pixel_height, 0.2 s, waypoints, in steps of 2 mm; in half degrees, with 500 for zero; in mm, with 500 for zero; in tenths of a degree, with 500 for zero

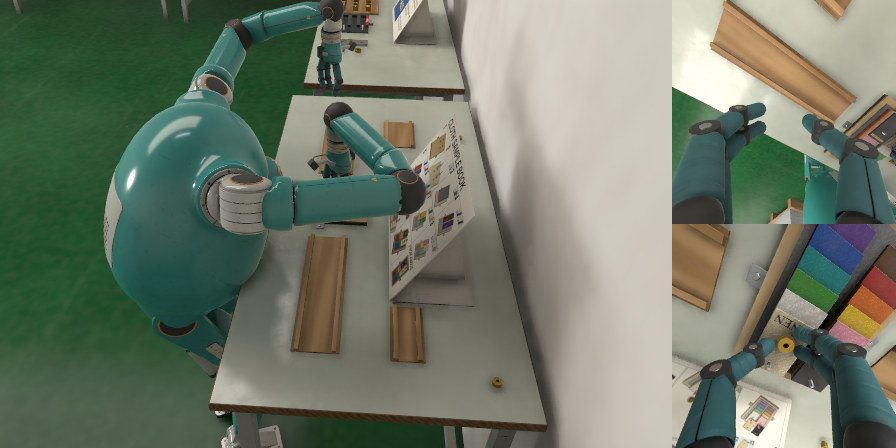R 14 900 1207, 0 100 1, -48 -1 88, 20, tips 0 -19 145, 12 18 147, -12 18 147. L -8 770 1578, 0 100 0, 44 0 -90, 40, tips 0 29 145, 12 -28 146, -12 -28 146. Base. Camera 1813, 1 64 77, 100 -1 0

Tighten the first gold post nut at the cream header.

R337193456500450500499t500500500i500500500m500500500 L330086521500500500499t500500500i500500500m500500500 B500500500
